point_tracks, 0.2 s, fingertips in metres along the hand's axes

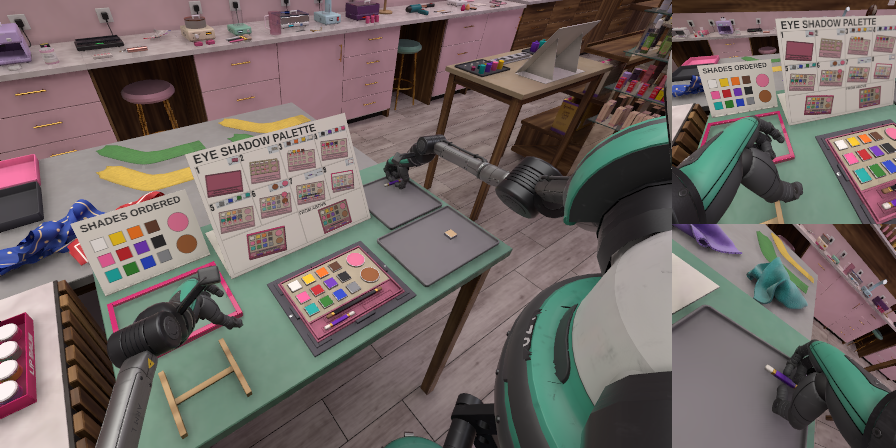R 191 -128 1155, -3 75 66, -51 -58 64, 6, tips 17 32 106, 18 62 108, 7 44 74, -10 40 66, -21 39 60. L -203 154 654, 43 40 81, 60 53 -59, 45, tips 15 -6 124, 15 -87 126, 6 -44 74, -10 -40 66, -22 -39 59. Base. Camera 658, 3 -75 -66
0: (398.7, 151.8, 1.076)
1: (395.7, 186.1, 1.147)
2: (390.9, 182.1, 1.163)
3 thumb: (0.017, 0.032, 0.106)
4 index: (0.018, 0.062, 0.108)
5 middle: (0.007, 0.044, 0.074)
6 ring: (-0.010, 0.040, 0.066)
7 little: (-0.021, 0.039, 0.060)
10: (173.5, 289.9, 0.557)
11: (233.0, 318.0, 0.634)
12: (218.4, 294.5, 0.673)
13 thumb: (0.015, -0.006, 0.124)
14 index: (0.015, -0.087, 0.126)
15 middle: (0.006, -0.044, 0.074)
16 ring: (-0.010, -0.040, 0.066)
17 little: (-0.022, -0.039, 0.059)
base: (0.000, 0.000, 0.000)

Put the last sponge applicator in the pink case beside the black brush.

0: (398.7, 152.1, 1.076)
1: (395.7, 186.4, 1.147)
2: (390.9, 182.4, 1.163)
6 ring: (-0.010, 0.041, 0.065)
10: (173.5, 289.9, 0.557)
11: (233.0, 318.0, 0.634)
12: (218.4, 294.6, 0.673)
14 index: (0.015, -0.088, 0.126)
17 little: (-0.021, -0.039, 0.059)
